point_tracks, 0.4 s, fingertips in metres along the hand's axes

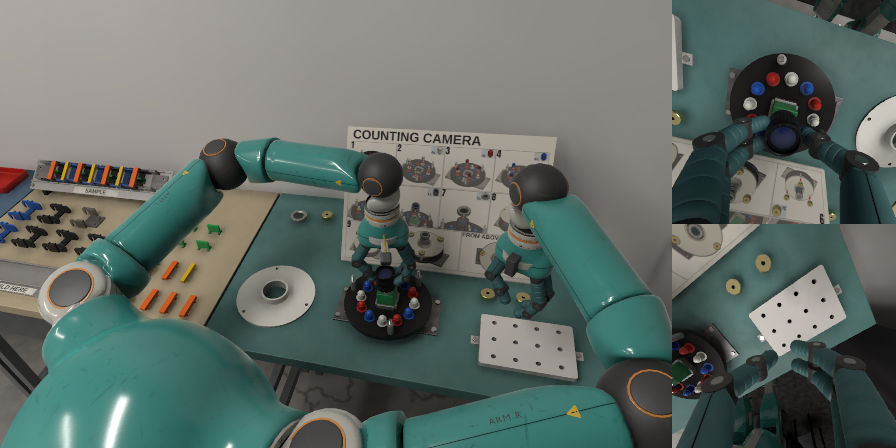R 299 130 812, 10 75 65, 70 41 -58, 13, tips 0 -15 146, 12 15 146, -12 15 147. L 94 98 925, 10 75 66, -99 4 11, 30, tips 0 24 145, 12 -23 146, -12 -22 146. Base. Camera 789, -9 -75 -65
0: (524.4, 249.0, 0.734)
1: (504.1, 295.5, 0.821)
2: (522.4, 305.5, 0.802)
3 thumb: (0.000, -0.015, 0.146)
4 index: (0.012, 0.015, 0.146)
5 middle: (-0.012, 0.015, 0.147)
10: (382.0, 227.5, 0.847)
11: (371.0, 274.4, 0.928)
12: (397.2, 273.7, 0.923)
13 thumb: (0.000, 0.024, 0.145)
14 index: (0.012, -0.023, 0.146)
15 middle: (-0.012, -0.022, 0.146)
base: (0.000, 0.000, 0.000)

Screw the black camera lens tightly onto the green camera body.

0: (524.3, 248.8, 0.734)
1: (504.1, 295.3, 0.821)
2: (522.4, 305.3, 0.802)
3 thumb: (0.000, -0.016, 0.146)
10: (382.2, 228.0, 0.847)
11: (370.3, 277.0, 0.924)
12: (397.7, 271.8, 0.928)
13 thumb: (0.000, 0.027, 0.145)
14 index: (0.012, -0.025, 0.147)
15 middle: (-0.012, -0.025, 0.147)
